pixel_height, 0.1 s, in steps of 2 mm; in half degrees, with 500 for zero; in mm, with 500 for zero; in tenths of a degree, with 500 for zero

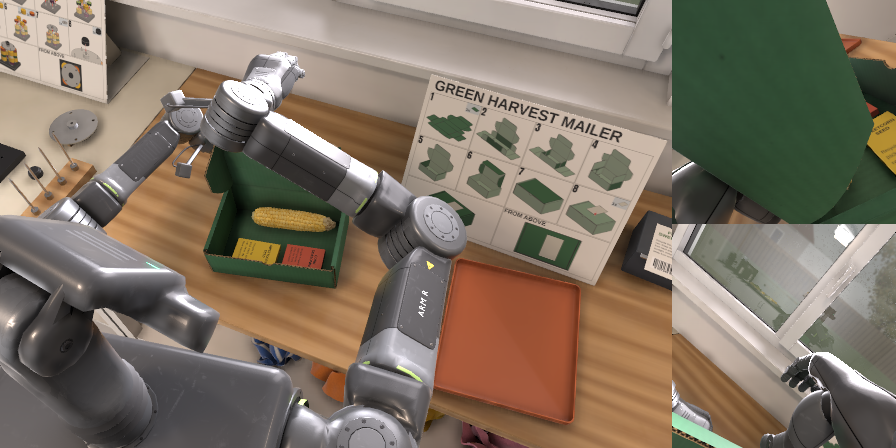R -124 639 691, 9 91 41, 19 -42 89, 69, tips 15 4 124, 21 88 125, 4 89 125, -13 90 122, -27 91 109. L -169 914 723, 26 97 -3, -96 26 10, 30, tips 15 -24 124, 21 -69 126, 4 -70 126, -12 -69 122, -27 -72 109. Base. Camera 1728, -2 83 56, 100 3 0

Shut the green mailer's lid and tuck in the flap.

R269116536498495501490t500505500i500495500m500496500r500495500l500495501 L268185407t501500500i500501500m500500500r500500500l500500500 B500500500
